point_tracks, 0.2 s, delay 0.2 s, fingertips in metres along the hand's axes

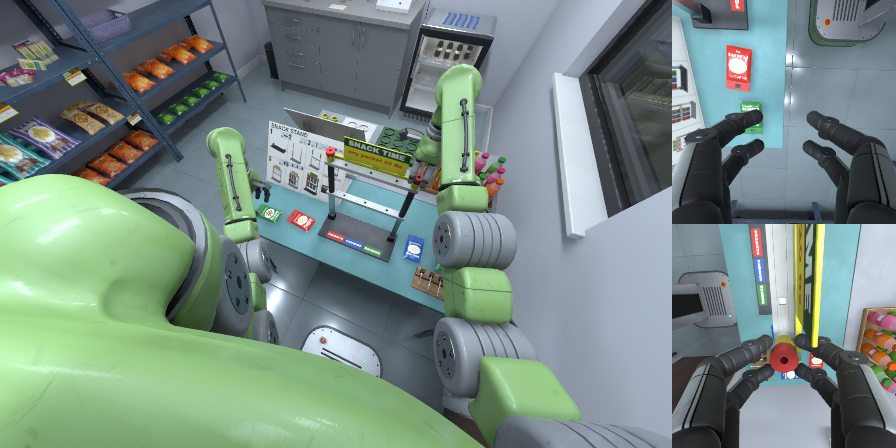R 246 -139 666, 0 51 86, 42 -78 46, 22, tips 18 -19 146, 18 19 147, -18 19 146, -18 -19 147. L -275 -68 776, 0 51 86, -40 79 -47, 45, tips 18 31 146, 18 -30 146, -18 -30 146, -18 30 146. Base. Camera 919, 0 -51 -86
0: (432.7, 143.2, 0.563)
1: (415.8, 181.2, 0.656)
2: (419.4, 171.5, 0.676)
3 thumb: (0.018, -0.019, 0.146)
4 index: (0.018, 0.019, 0.147)
5 middle: (-0.018, 0.019, 0.146)
6 ring: (-0.018, -0.019, 0.147)
10: (243.4, 179.8, 0.672)
11: (250.2, 210.5, 0.760)
12: (260.9, 196.4, 0.791)
13 thumb: (0.018, 0.031, 0.146)
14 index: (0.018, -0.030, 0.146)
15 middle: (-0.018, -0.030, 0.146)
16 ring: (-0.018, 0.030, 0.146)
base: (0.000, 0.000, 0.000)

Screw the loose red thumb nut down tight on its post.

0: (432.6, 143.3, 0.563)
1: (417.5, 181.6, 0.655)
2: (417.7, 171.2, 0.677)
3 thumb: (0.018, -0.018, 0.147)
4 index: (0.018, 0.020, 0.147)
5 middle: (-0.018, 0.020, 0.146)
6 ring: (-0.018, -0.020, 0.146)
10: (243.5, 179.8, 0.672)
11: (250.2, 210.5, 0.760)
12: (260.8, 196.4, 0.791)
16 ring: (-0.018, 0.029, 0.146)
